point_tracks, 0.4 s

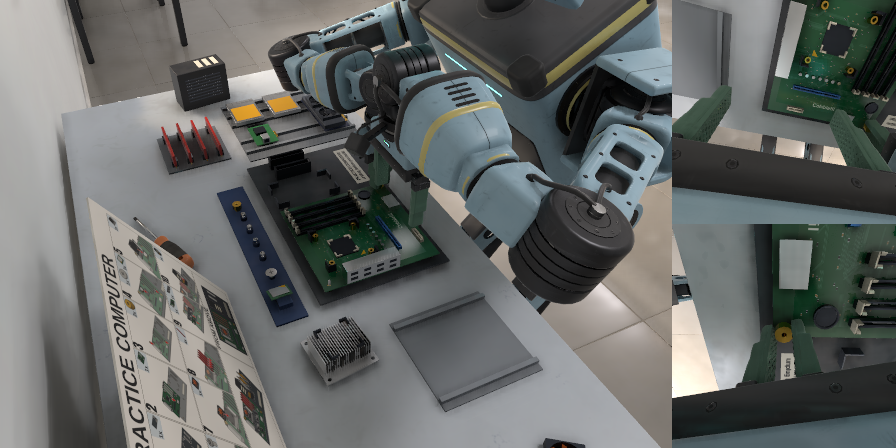R 88 -89 1133, 1 75 66, -79 41 -46, 17. L 97 -43 888, 2 75 66, -41 -60 69, 102. Base. Camera 732, -2 -75 -66
0: (381.8, 126.7, 1.053)
1: (385.7, 174.9, 1.141)
2: (371.8, 181.9, 1.124)
10: (401.4, 130.4, 0.808)
11: (379.1, 174.8, 0.930)
12: (416.5, 219.0, 0.846)
base: (0.000, 0.000, 0.000)

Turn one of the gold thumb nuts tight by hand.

0: (381.8, 126.7, 1.053)
1: (382.9, 176.7, 1.137)
2: (374.9, 180.1, 1.128)
